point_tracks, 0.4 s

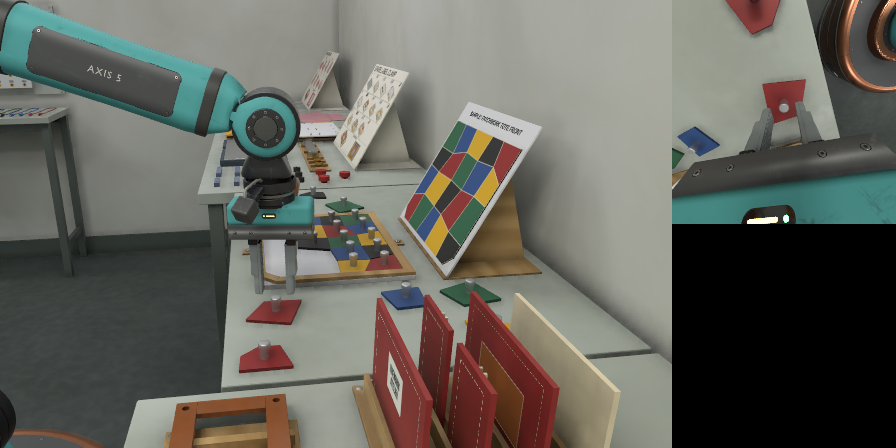R -85 83 828, 1 95 32, -100 0 4, 32. Camera 383, -1 -95 -31
0: (270.1, 199.9, 0.790)
1: (292.9, 282.9, 0.827)
2: (255.4, 282.8, 0.829)

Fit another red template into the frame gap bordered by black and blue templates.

0: (270.7, 217.6, 0.798)
1: (293.2, 299.1, 0.835)
2: (256.1, 298.9, 0.837)
